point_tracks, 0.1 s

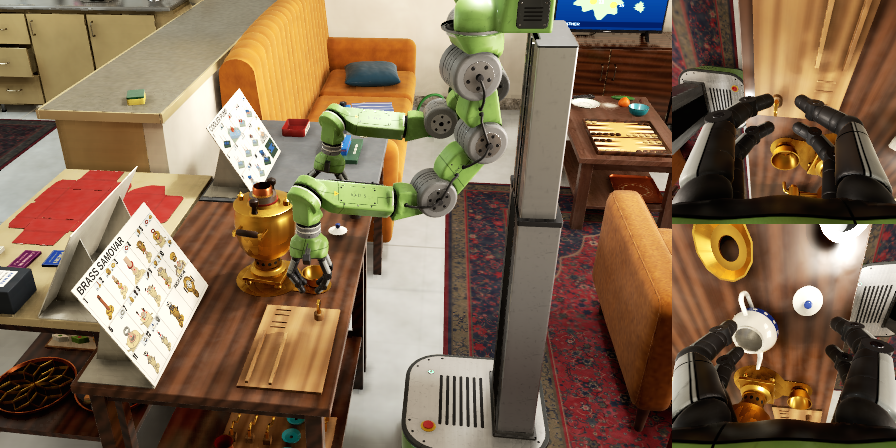R -31 -88 2148, -11 87 48, 97 19 -12, 104, tips 18 -60 147, 18 60 147, -18 60 147, -18 -60 147. L -63 152 1728, 2 87 48, -100 -2 6, 22, tips 18 19 147, 18 -19 146, -18 -19 146, -18 19 147. Base. Camera 1111, -2 -87 -49
0: (329.1, 159.7, 2.090)
1: (305.8, 191.3, 2.155)
2: (344.5, 198.6, 2.140)
3: (0.018, -0.060, 0.147)
4: (0.018, 0.060, 0.147)
5: (-0.018, 0.060, 0.147)
6: (-0.018, -0.060, 0.147)
10: (308.2, 242.3, 1.670)
11: (301.4, 283.3, 1.729)
12: (318.2, 283.7, 1.726)
13: (0.018, 0.019, 0.147)
14: (0.018, -0.019, 0.146)
15: (-0.018, -0.019, 0.146)
16: (-0.018, 0.019, 0.147)
base: (0.000, 0.000, 0.000)

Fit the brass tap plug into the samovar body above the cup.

0: (323.1, 155.6, 2.142)
1: (302.9, 187.2, 2.213)
2: (340.9, 192.8, 2.190)
3: (0.018, -0.061, 0.147)
4: (0.018, 0.061, 0.147)
5: (-0.018, 0.061, 0.147)
6: (-0.018, -0.061, 0.147)
10: (313.5, 244.0, 1.683)
11: (306.9, 284.2, 1.744)
12: (323.3, 285.0, 1.739)
14: (0.018, -0.018, 0.147)
15: (-0.018, -0.018, 0.146)
